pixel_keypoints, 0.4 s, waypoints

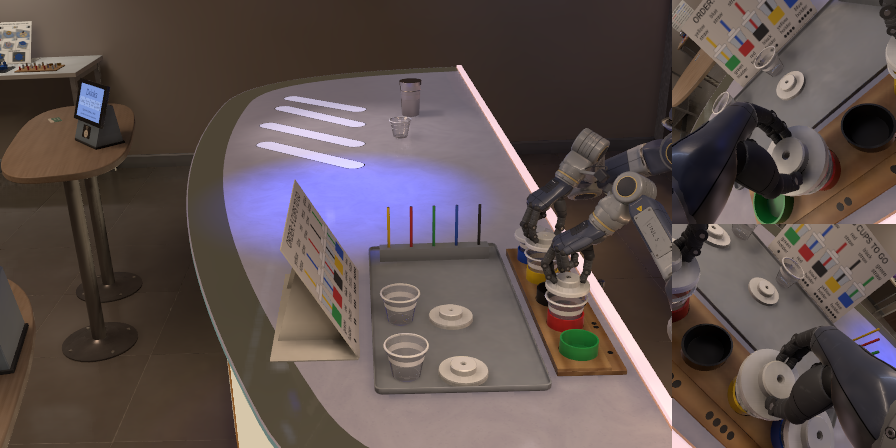R 505 27 1898, 4 92 38, -97 13 -22, 44, tips 15 15 124, 24 74 125, 6 75 125, -10 42 58, -22 41 52. L 501 113 1694, 4 92 39, 99 3 -16, 44, tips 15 -16 125, 23 -75 126, 7 -75 125, -10 -42 57, -22 -41 52. Base. Camera 917, -4 -92 -39

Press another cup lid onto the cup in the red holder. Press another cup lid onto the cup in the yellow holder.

R709462503714527505696531507t500507500i499496500m500495499r500501499l500500500 L733516506740591506717590505t500492499i500503500m500507499r500500500l501501501 B500500500
